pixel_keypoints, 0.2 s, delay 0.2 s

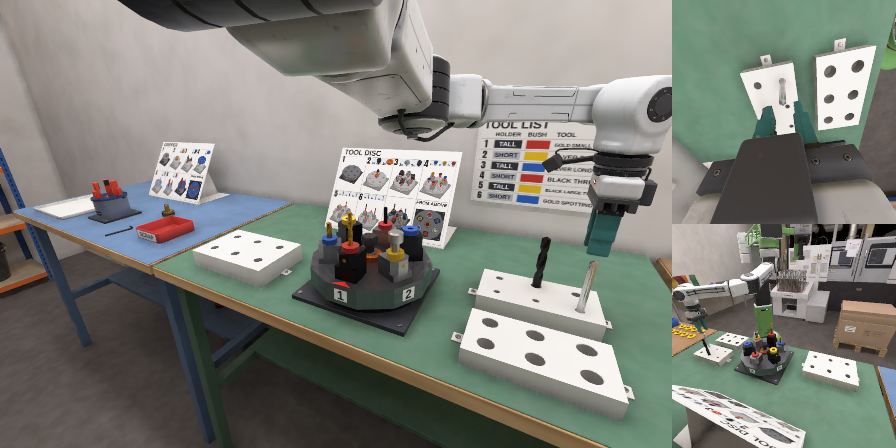R 448 35 531, 4 93 36, -52 32 -79, 28. Base. Camera 415, -4 -93 -36

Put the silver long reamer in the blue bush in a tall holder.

R778435506757528506761545507 B500500500
